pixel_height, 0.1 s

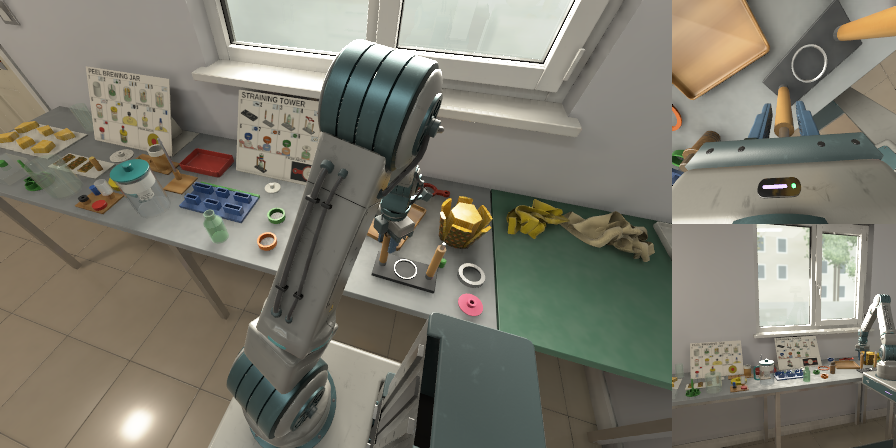R 138 619 475, 0 100 -1, 51 -1 -86, 34. Base. Head -72 49. Camera 734, 0 75 66, 100 0 0

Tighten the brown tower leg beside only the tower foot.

R386242115501450500500 B500500500
